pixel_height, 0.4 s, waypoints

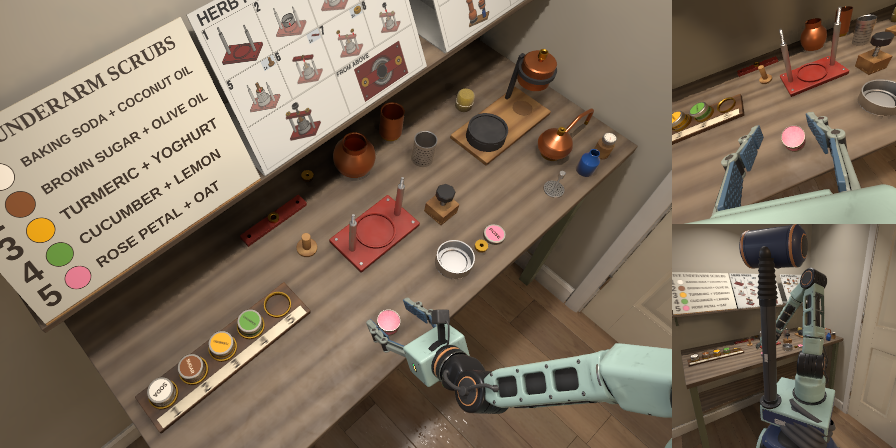R 110 1084 454, -43 58 69, 85 0 53, 77. Base. Camera 1174, 0 85 53, 100 0 0

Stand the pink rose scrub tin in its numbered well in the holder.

R396317089500502500500 B500500500
